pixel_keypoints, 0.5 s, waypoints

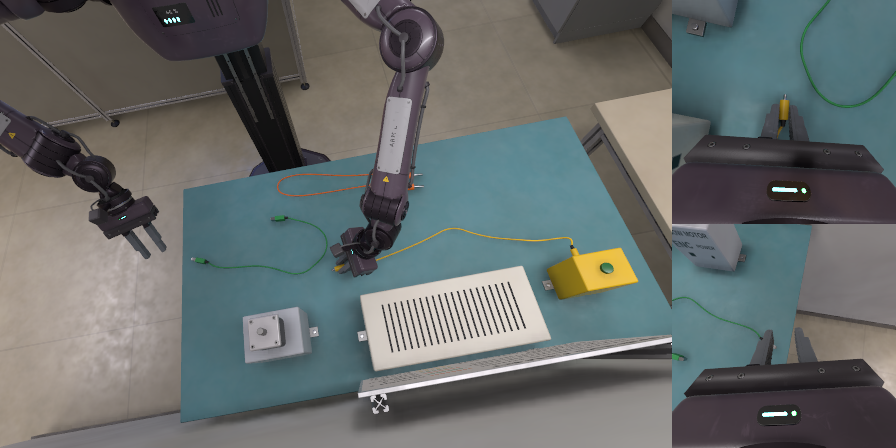R -440 62 802, 32 81 50, -91 41 -8, 30. L 16 111 880, -40 47 79, -29 -88 37, 13. Base. Camera 873, -9 -37 -92

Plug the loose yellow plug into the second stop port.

R286475500 L527528472504551474507565477 B500500500
